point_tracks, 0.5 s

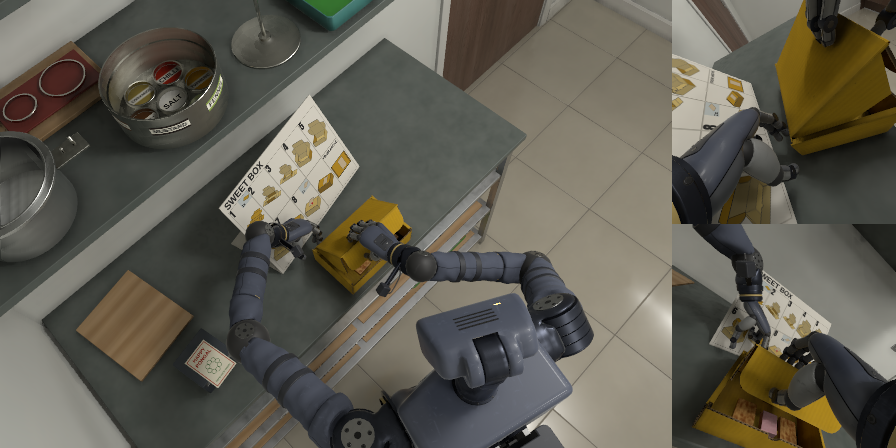R 63 60 1554, -30 15 94, -65 -75 -9, 44, tips 15 17 125, 21 76 125, 4 77 126, -13 77 121, -27 79 109. L -75 68 1668, 23 57 79, -59 73 -35, 45, tips 15 -17 125, 24 -77 125, 6 -77 125, -10 -40 66, -21 -39 60. Base. Camera 2392, -9 -45 -89
0: (375.5, 240.1, 1.441)
1: (366.7, 254.8, 1.557)
2: (350.9, 236.5, 1.552)
3: (0.015, 0.017, 0.125)
4: (0.021, 0.076, 0.125)
5: (0.004, 0.077, 0.126)
6: (-0.013, 0.077, 0.121)
7: (-0.027, 0.079, 0.109)
10: (296.8, 223.1, 1.573)
11: (301.6, 255.7, 1.656)
12: (315.4, 238.8, 1.679)
13: (0.015, -0.017, 0.125)
14: (0.024, -0.077, 0.125)
15: (0.006, -0.077, 0.125)
16: (-0.010, -0.040, 0.066)
17: (-0.021, -0.039, 0.060)
base: (0.000, 0.000, 0.000)

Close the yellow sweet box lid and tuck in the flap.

0: (377.9, 244.8, 1.453)
1: (367.4, 257.1, 1.570)
2: (352.3, 239.3, 1.561)
3: (0.016, 0.019, 0.124)
5: (0.004, 0.077, 0.125)
10: (296.7, 223.0, 1.573)
11: (301.5, 255.7, 1.657)
12: (315.3, 238.7, 1.680)
14: (0.024, -0.076, 0.125)
